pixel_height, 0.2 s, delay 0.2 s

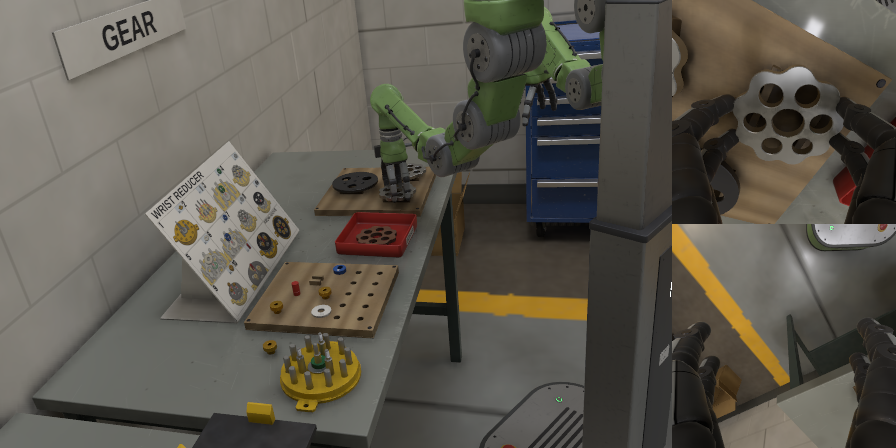R 487 617 1814, 0 100 0, -73 0 -68, 126, tips 18 -74 147, 18 74 147, -18 74 147, -18 -74 147. L 69 735 1669, 0 100 0, 13 0 -99, 87, tips 19 52 147, 18 -51 147, -18 -51 147, -18 52 147. Base. Camera 761, -6 44 90, 99 14 0

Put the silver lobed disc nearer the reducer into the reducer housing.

R533112144 L394171076500500500485t500490500i500520499m500520499r500477499
